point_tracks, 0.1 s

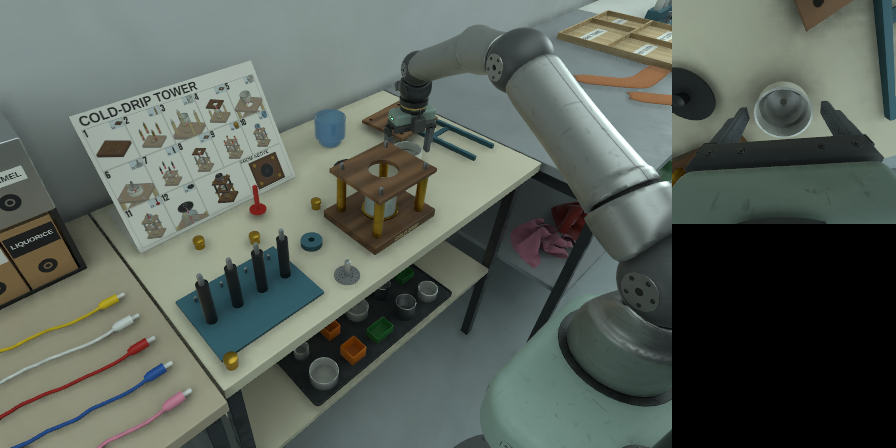R 189 -192 1194, 0 75 66, 93 -24 27, 104. Base. Camera 690, 1 -75 -66
0: (411.9, 108.6, 1.115)
1: (385.4, 154.9, 1.177)
2: (427.3, 145.8, 1.211)
base: (0.000, 0.000, 0.000)

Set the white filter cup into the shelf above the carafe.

0: (411.8, 108.5, 1.114)
1: (385.2, 154.8, 1.177)
2: (427.4, 145.6, 1.210)
